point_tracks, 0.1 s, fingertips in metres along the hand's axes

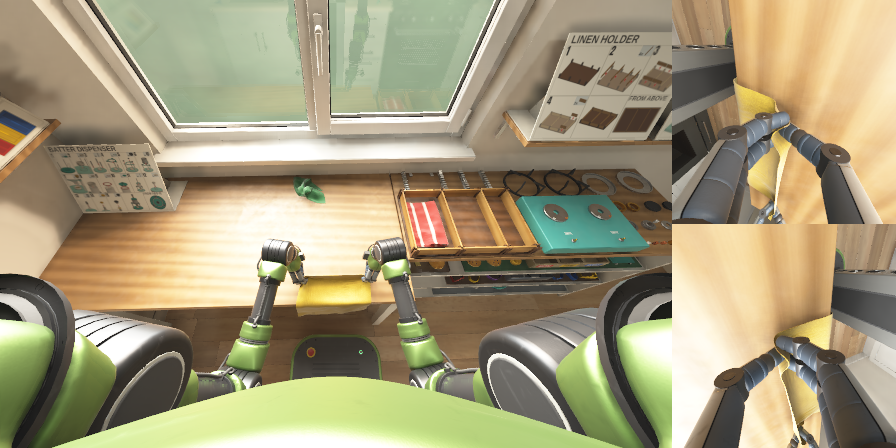R 118 203 852, -19 76 63, -3 63 -77, 0, tips 0 -5 145, 12 0 146, -12 3 148. L -127 207 847, 20 76 62, -5 -63 78, 0, tips 0 2 145, 12 -3 146, -12 -4 147. Base. Head 0 58. Camera 1645, 0 -53 -85
0: (375.6, 255.4, 0.777)
1: (365.9, 274.2, 0.860)
2: (366.3, 278.5, 0.844)
3 thumb: (0.000, -0.005, 0.145)
4 index: (0.012, 0.000, 0.146)
5 middle: (-0.012, 0.003, 0.148)
10: (291.1, 256.6, 0.773)
11: (301.5, 275.5, 0.855)
12: (301.1, 279.9, 0.840)
13 thumb: (0.000, 0.002, 0.145)
14 index: (0.012, -0.003, 0.146)
15 middle: (-0.012, -0.004, 0.147)
base: (0.000, 0.000, 0.000)
head: (-0.001, 1.013)

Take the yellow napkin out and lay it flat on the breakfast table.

0: (374.6, 247.3, 0.794)
1: (365.3, 266.6, 0.877)
2: (365.6, 270.7, 0.861)
3 thumb: (0.000, 0.024, 0.125)
4 index: (0.012, -0.023, 0.132)
5 middle: (-0.012, -0.022, 0.132)
10: (292.3, 248.2, 0.790)
11: (302.1, 267.6, 0.873)
12: (301.8, 271.7, 0.857)
13 thumb: (0.000, -0.027, 0.125)
14 index: (0.012, 0.020, 0.133)
15 middle: (-0.012, 0.020, 0.133)
